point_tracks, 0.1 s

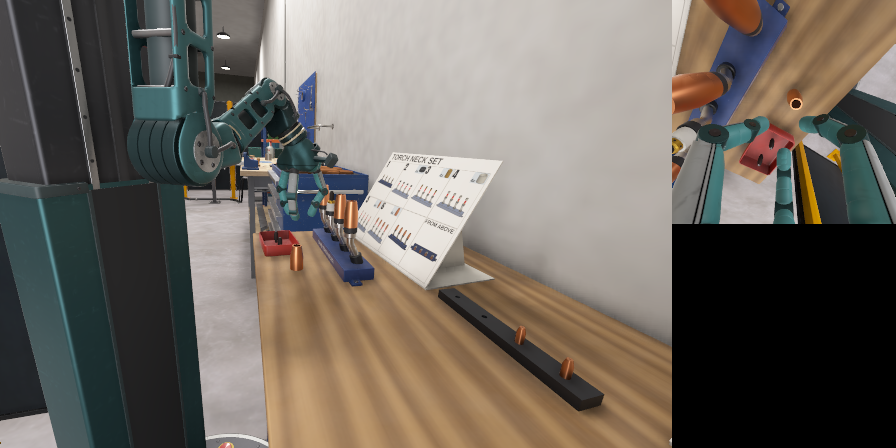R -85 -30 687, -4 96 26, -92 6 -38, 42, tips 0 -29 153, 25 15 152, -25 15 152. Base. Camera 283, 4 -97 -26
0: (298.4, 156.5, 0.655)
1: (310.7, 209.3, 0.698)
2: (284.6, 210.5, 0.675)
3: (0.000, -0.029, 0.153)
4: (0.025, 0.015, 0.152)
5: (-0.025, 0.015, 0.152)
base: (0.000, 0.000, 0.000)

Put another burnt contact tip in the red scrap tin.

0: (308.2, 140.9, 0.680)
1: (319.4, 193.0, 0.722)
2: (294.3, 193.5, 0.699)
5: (-0.026, 0.015, 0.151)
